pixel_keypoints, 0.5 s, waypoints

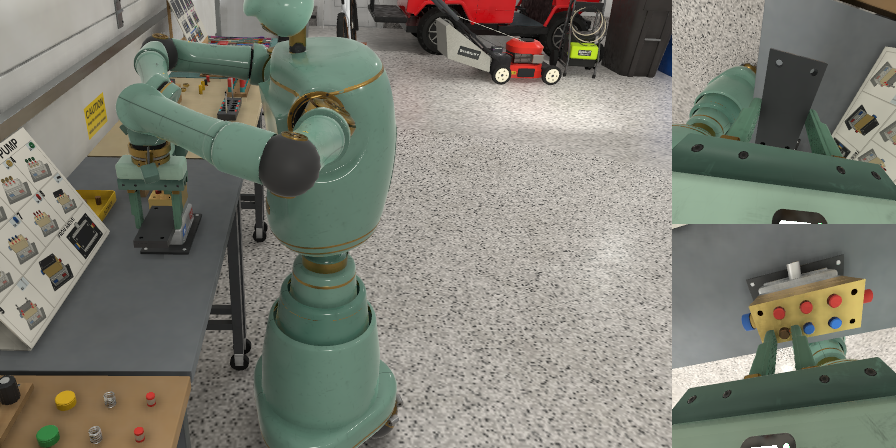R -378 -86 1296, -4 87 49, -4 -49 87, 21. L -323 -5 1038, -4 87 49, -100 -2 -6, 58. Base. Camera 1567, 4 -87 -49

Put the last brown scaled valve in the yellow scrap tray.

R329371502332451502336439502 L316403500309493500338494499 B500500500
